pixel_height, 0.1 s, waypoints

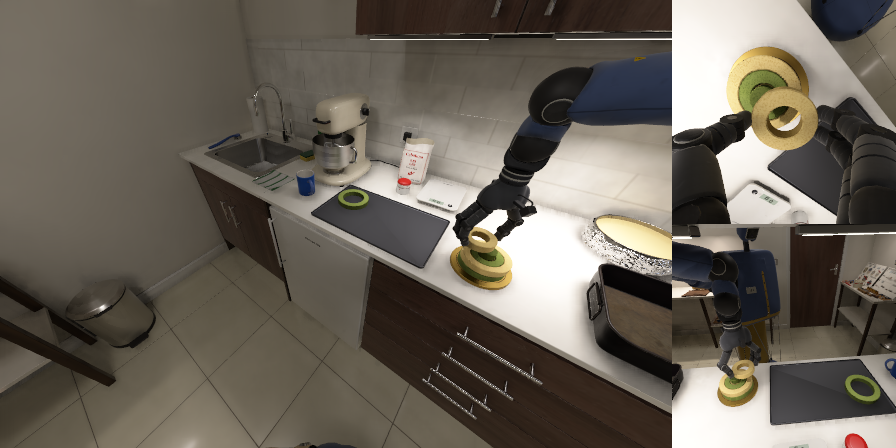R 410 435 468, 0 100 1, -100 0 -5, 81, tips 0 -52 176, 15 51 178, -15 51 178. Camera 555, 0 64 77, 100 1 0

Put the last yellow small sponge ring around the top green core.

R494240113499500500486t500508499i500494499m500494499
